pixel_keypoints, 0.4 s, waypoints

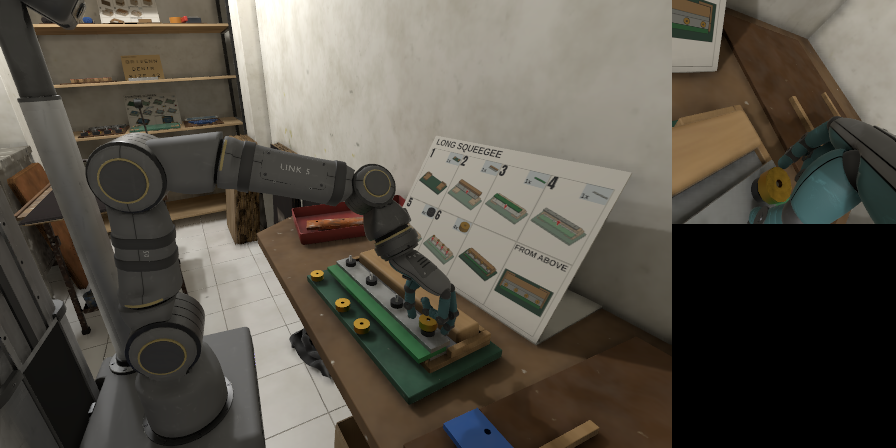R 140 145 535, 4 91 41, 71 26 -65, 27, tips 13 12 104, 13 67 106, 5 37 62. Base. Camera 1280, -5 -91 -40

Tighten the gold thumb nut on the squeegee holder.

R595537499576644466604640530t501500500i500500500m500500500 B500500500
